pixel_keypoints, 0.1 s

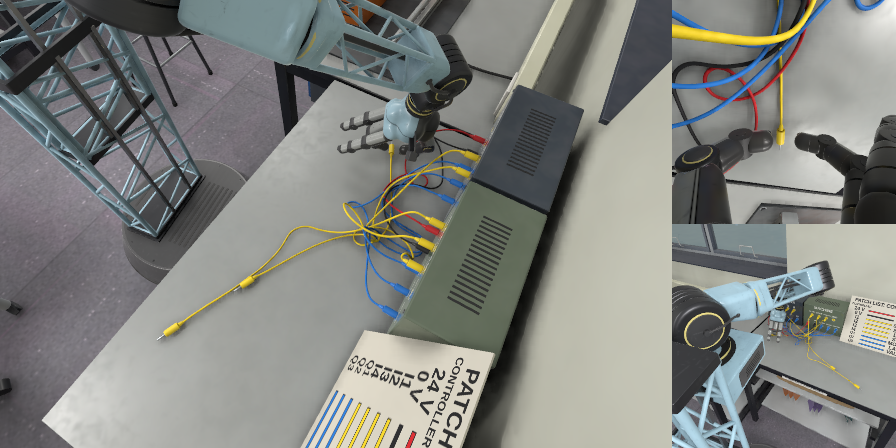R 139 -181 862, -14 29 95, -98 -17 -9, 25, tips 0 -25 158, 30 123 159, 0 23 160, -30 124 157. Camera 712, 3 -46 -89

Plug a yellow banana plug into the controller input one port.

R571349503563392502548387503t500501500i500502498m500498499r500500500
